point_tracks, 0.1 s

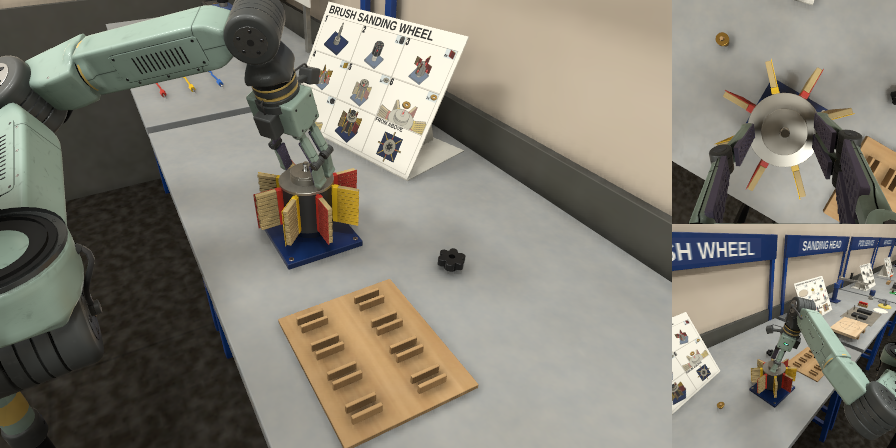R -53 -95 797, 19 61 77, 83 32 -46, 66. Base. Camera 1396, -2 -80 -60
0: (282.2, 106.3, 0.705)
1: (281.9, 157.9, 0.817)
2: (324.1, 172.0, 0.777)
base: (0.000, 0.000, 0.000)

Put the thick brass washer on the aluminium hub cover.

0: (280.8, 98.7, 0.699)
1: (280.6, 151.8, 0.811)
2: (323.2, 165.6, 0.772)
